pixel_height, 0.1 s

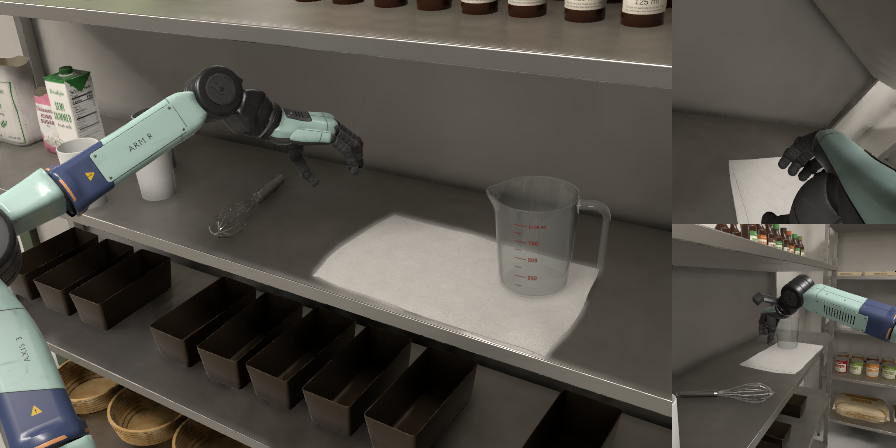R -46 501 1149, 28 95 16, 94 -30 17, 50, tips 15 14 124, 21 79 125, 4 79 125, -12 79 122, -28 82 109. Camera 640, -4 46 89, 100 8 0

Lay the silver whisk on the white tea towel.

R302169121500509509499t500500500i500500500l500500500
